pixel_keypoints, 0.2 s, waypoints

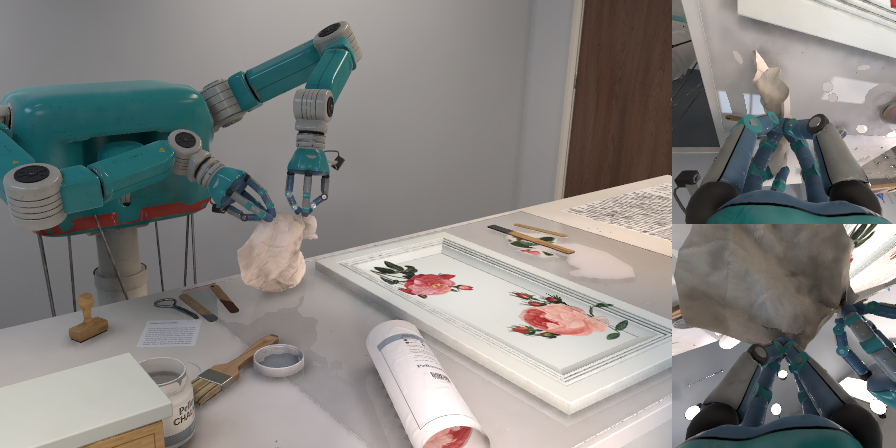R -134 -16 1352, 80 59 -14, 57 -81 -14, 0, tips 0 -4 125, 4 0 127, 0 7 125, -8 0 127. L -62 -25 1414, -8 100 4, 100 8 5, 0, tips 0 2 118, 3 0 118, 0 -8 122, -7 0 121. Camera 566, 1 -95 -30

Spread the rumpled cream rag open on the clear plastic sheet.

R388443498431505496436493496t500538464i450500442m500456446r548500441 L476403496477492496467490496t500478480i469500466m500538459r536500461
